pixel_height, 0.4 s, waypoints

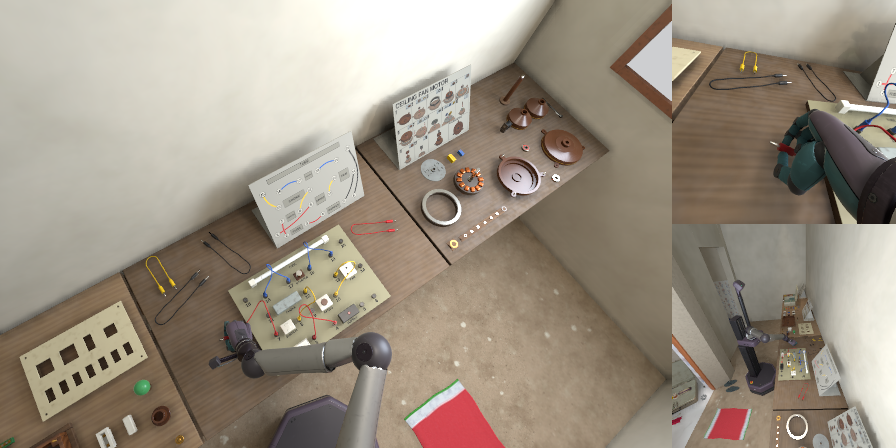R -247 1294 136, -39 92 -9, -23 0 97, 1, tips 18 34 106, 19 56 108, 7 45 64, -10 43 57, -22 41 51. Base. Camera 1323, 8 91 40, 100 -9 0

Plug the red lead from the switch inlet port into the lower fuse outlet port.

R223340023501499498499t500503499i500497499m500500503r500499503l501499502 B500500500
